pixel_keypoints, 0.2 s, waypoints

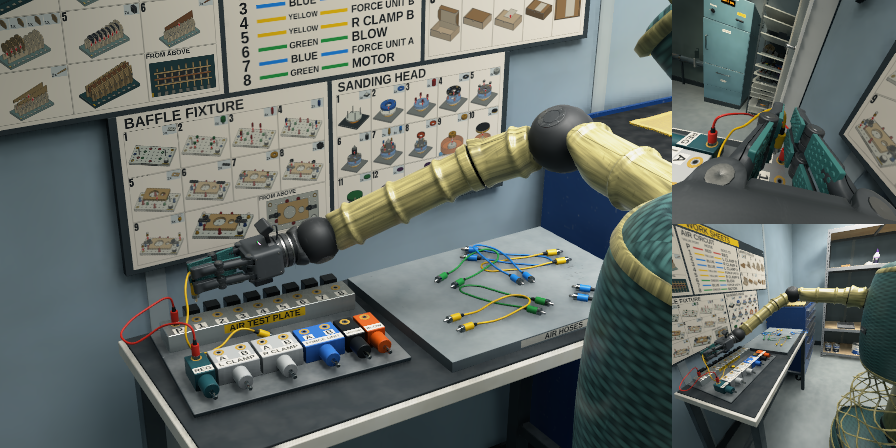R -242 92 1734, -90 27 -34, -42 -36 83, 12. Base. Camera 931, -2 -91 -41

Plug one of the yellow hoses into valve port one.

R425559512366591516362584510 B500500500
